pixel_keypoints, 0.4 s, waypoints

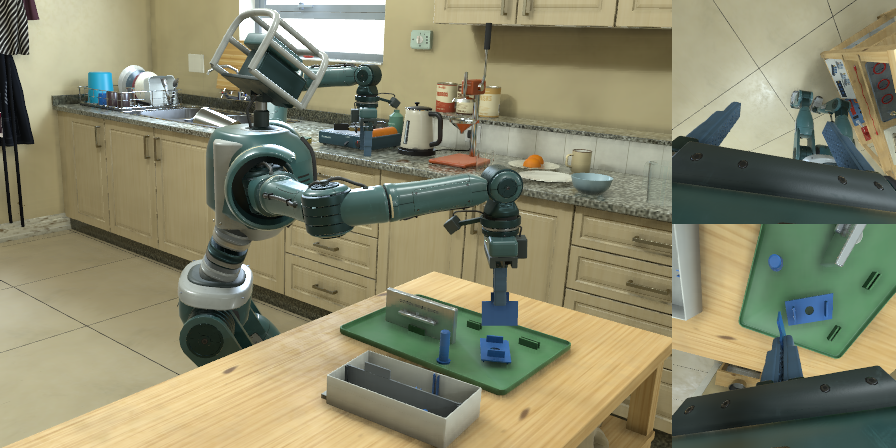R 294 132 1288, 5 97 25, 11 -26 96, 2. L 85 -217 2067, -3 96 26, 6 26 -96, 110. Base. Camera 599, 3 -96 -26

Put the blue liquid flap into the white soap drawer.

R625532426631633436626629432 L530324500 B500500500
